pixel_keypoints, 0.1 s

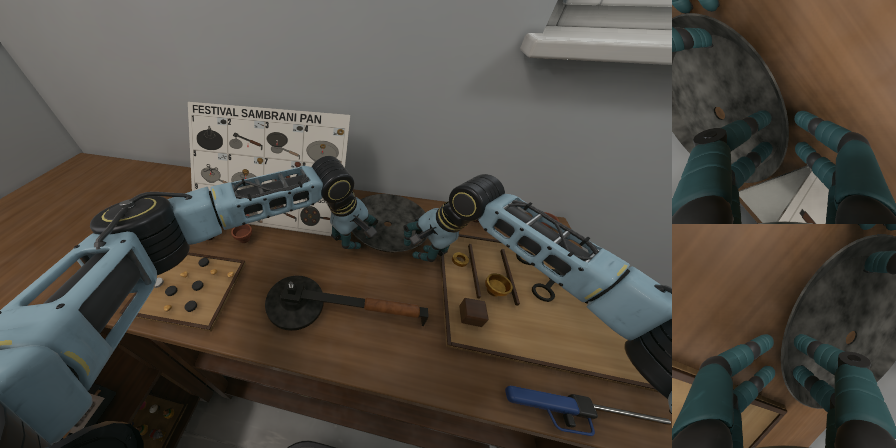R 204 52 658, -19 45 87, -51 -81 30, 19, tips 19 -18 131, 19 17 131, -19 18 131, -19 -18 131. L 56 30 674, 29 51 81, -75 64 -14, 22, tips 19 18 131, 19 -20 131, -19 -20 131, -19 20 131. Base. Head 12 45. Camera 524, 0 -71 -71

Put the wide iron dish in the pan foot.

R607499503586542501575520504t500500500i500500501m500500501r500500501 L509480508516525508526512506t500499499i500503499m500503499r500497499 B500500500
